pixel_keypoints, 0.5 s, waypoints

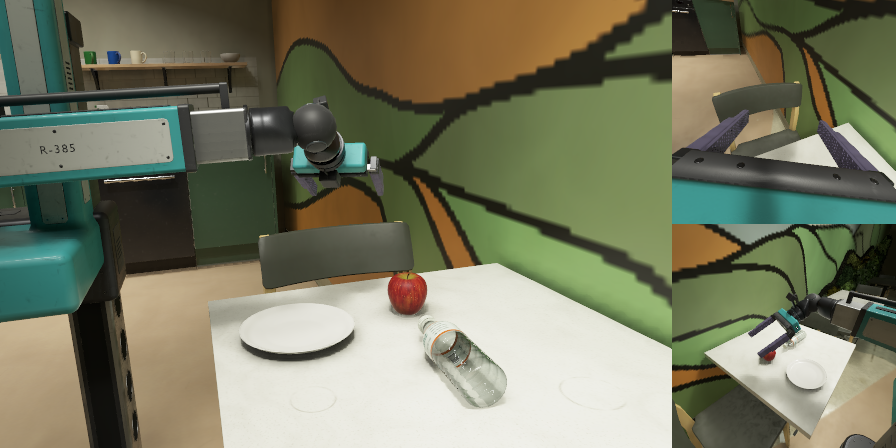R 21 -73 1046, 21 29 93, 98 1 -22, 128. Camera 1118, -4 -97 -23

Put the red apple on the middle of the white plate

R551504362519546373600551365
